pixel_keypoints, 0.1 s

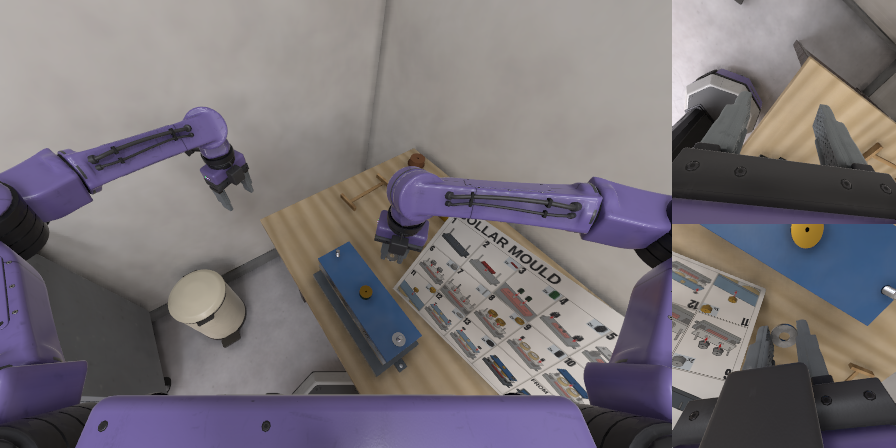R 130 69 599, 0 58 82, -96 -24 17, 27. L -264 -75 701, 0 58 82, 55 -68 48, 66. Base. Head 0 55. Camera 1512, 0 -57 -82

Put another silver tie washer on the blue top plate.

R551494506547541509539537501 L386406499 B500500500
